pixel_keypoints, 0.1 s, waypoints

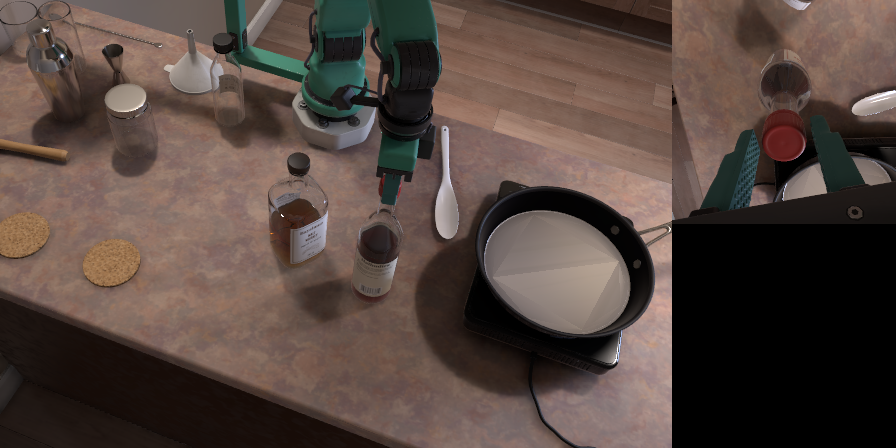R 79 -59 982, -6 58 81, 16 -80 58, 42. Camera 1969, 6 -58 -81

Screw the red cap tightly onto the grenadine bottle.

R565350500550467495556409504
